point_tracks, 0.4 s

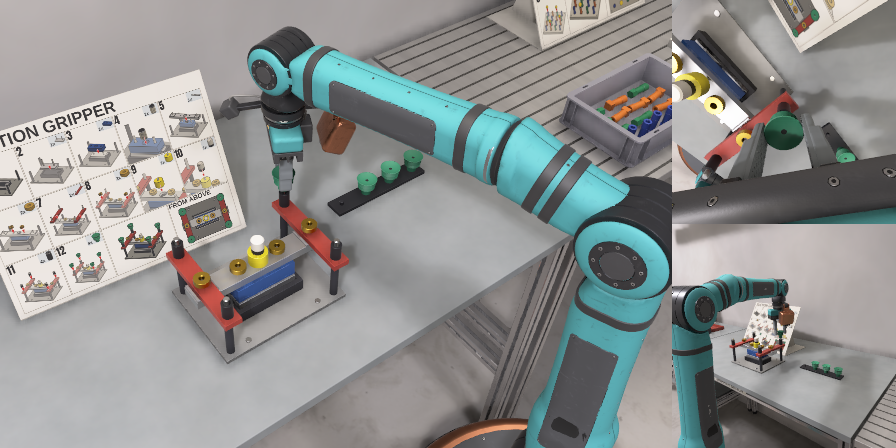R -89 -84 1281, -5 70 71, -19 -71 68, 38. Base. Camera 1031, 4 -70 -72
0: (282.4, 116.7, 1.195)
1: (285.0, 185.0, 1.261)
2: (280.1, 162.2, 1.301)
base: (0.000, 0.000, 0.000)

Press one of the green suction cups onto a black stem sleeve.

0: (283.1, 124.3, 1.205)
1: (285.0, 188.7, 1.276)
2: (281.3, 171.7, 1.306)
